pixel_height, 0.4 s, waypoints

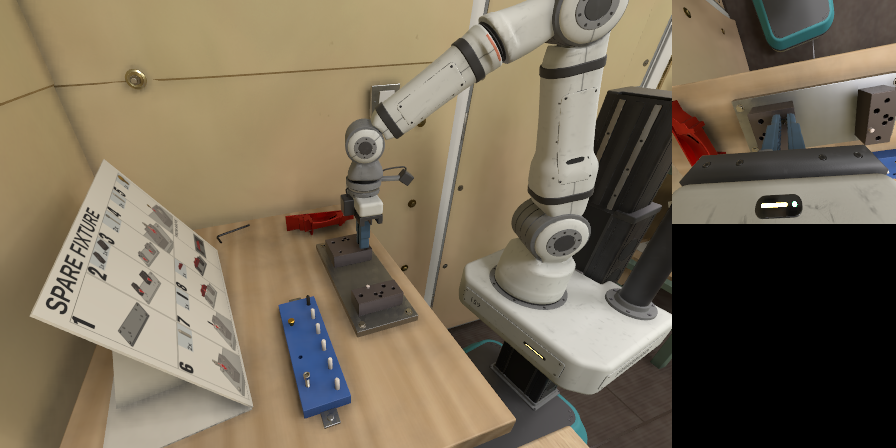R 50 413 592, 1 100 0, 22 0 -98, 9. Camera 473, -1 53 85, 100 2 0

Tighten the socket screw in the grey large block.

R362240060500500500515
